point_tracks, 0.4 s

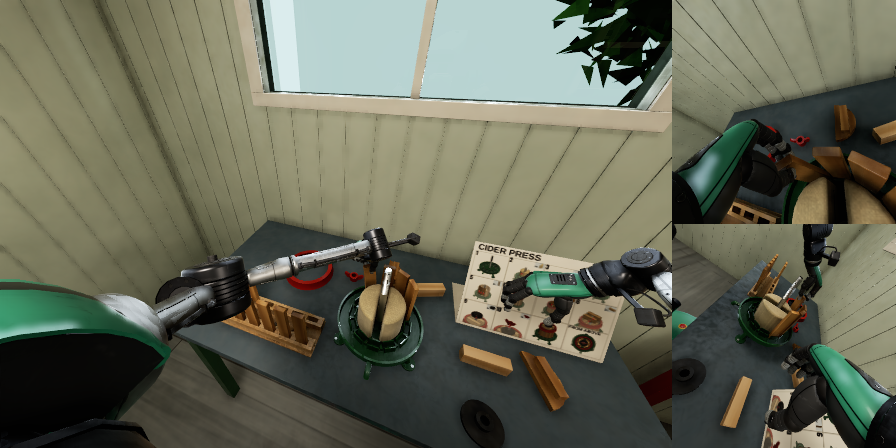R 466 216 555, 0 81 59, -86 -30 41, 65, tips 15 6 124, 21 87 126, 4 87 126, -13 87 122, -27 89 109. L 107 136 725, 10 78 62, 20 59 -78, 9, tips 16 -32 124, 25 -56 126, 6 -56 125, -10 -43 56, -22 -42 51. Base. Camera 771, 0 -81 -58
0: (554.6, 279.0, 0.484)
1: (548.8, 320.2, 0.537)
2: (506.3, 304.1, 0.572)
3: (0.015, 0.006, 0.124)
4: (0.021, 0.087, 0.126)
5: (0.004, 0.087, 0.126)
6: (-0.013, 0.087, 0.122)
7: (-0.027, 0.089, 0.109)
10: (368.5, 237.6, 0.652)
11: (370.2, 269.1, 0.714)
12: (367.4, 262.4, 0.737)
13: (0.016, -0.032, 0.124)
14: (0.025, -0.056, 0.126)
15: (0.006, -0.056, 0.125)
16: (-0.010, -0.043, 0.056)
17: (-0.022, -0.042, 0.051)
base: (0.000, 0.000, 0.000)

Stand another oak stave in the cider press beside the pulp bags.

0: (554.5, 279.0, 0.484)
1: (548.6, 320.1, 0.537)
2: (506.4, 304.2, 0.572)
3: (0.015, 0.006, 0.125)
6: (-0.013, 0.088, 0.122)
7: (-0.027, 0.088, 0.109)
10: (372.0, 237.4, 0.660)
11: (371.6, 268.3, 0.723)
12: (369.6, 263.7, 0.739)
13: (0.019, -0.053, 0.117)
14: (0.022, -0.046, 0.122)
15: (0.005, -0.046, 0.120)
16: (-0.010, -0.044, 0.056)
17: (-0.021, -0.042, 0.051)
